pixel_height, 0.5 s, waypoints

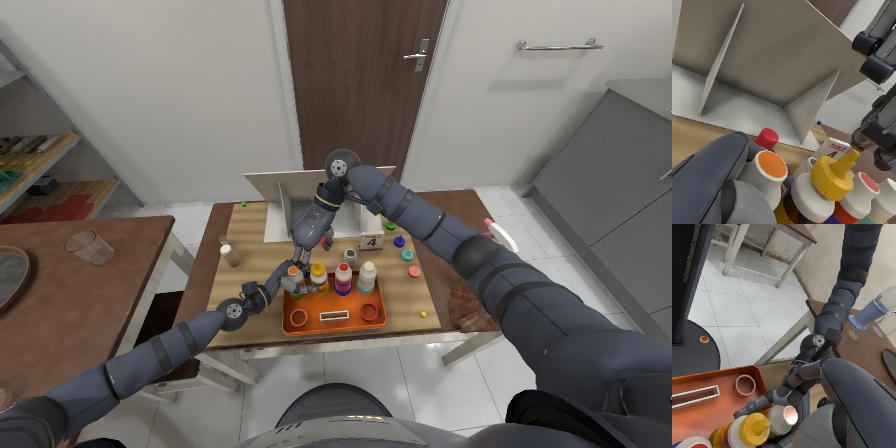R -47 502 316, 0 100 0, -69 0 -73, 55, tips 15 12 124, 23 82 126, 6 82 126, -10 40 67, -22 39 60. L -62 615 320, 93 36 10, 11 0 -99, 35, tips 16 -12 124, 21 -63 126, 4 -61 126, -13 -55 122, -27 -60 109. Base. Camera 701, 0 77 64, 100 0 0

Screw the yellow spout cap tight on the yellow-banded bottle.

R316266145500500500501t500500500i500500500m500500500r500500500l500501500 L313275087500500500485t501471494i499519493m501510495r500501500l500500500 B500500500
